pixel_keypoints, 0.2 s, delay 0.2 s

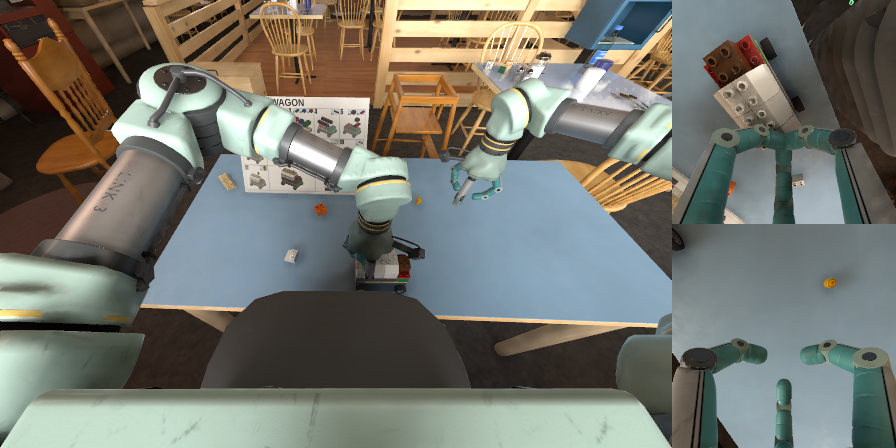R 344 -74 609, 0 62 79, 69 -57 45, 40, tips 0 -28 133, 24 14 133, -25 14 133. L 68 90 519, 0 62 79, 0 79 -62, 0, tips 0 6 132, 6 -3 132, -6 -4 132. Base. Head 0 52. Camera 1282, 0 -62 -79

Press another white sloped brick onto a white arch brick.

R648402500619468497630448503t500500500i500500500m501500500 L534510496t500491494i487507490m513507489 B500500500 E501500
